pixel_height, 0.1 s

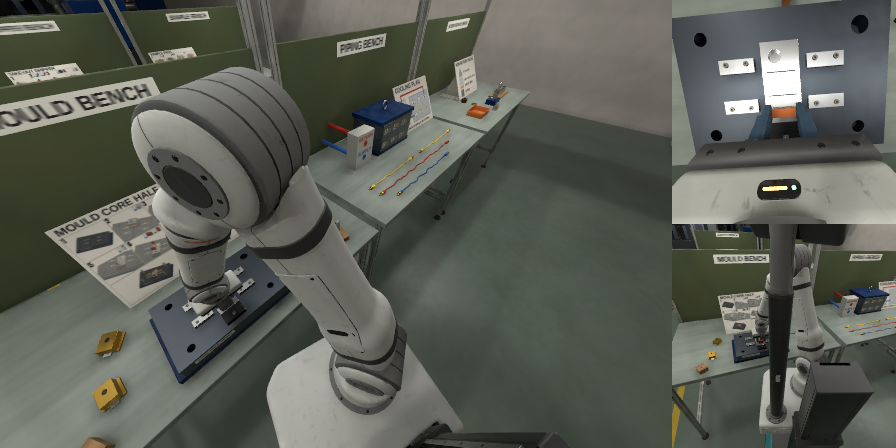R -322 615 281, -26 93 25, 69 -1 73, 33. Base. Head -29 47. Camera 714, 0 73 68, 100 0 0

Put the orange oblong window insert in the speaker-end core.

R223298097500500500467 B500500500 E500501
